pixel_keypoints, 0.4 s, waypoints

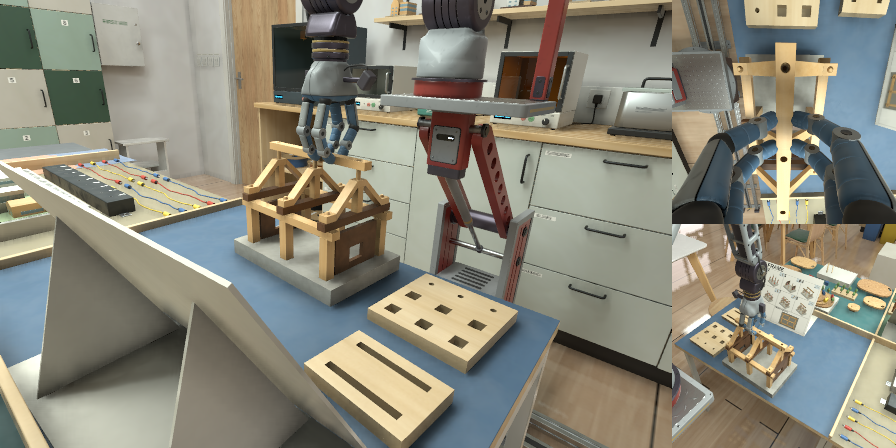R -13 -124 684, -3 93 37, -67 25 -70, 11, tips 19 -13 146, 18 15 146, -18 13 146, -18 -14 146. Base. Camera 356, 3 -93 -36

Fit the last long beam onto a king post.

R492288502495394496487397507t500525487i500465479m500464478r500535480
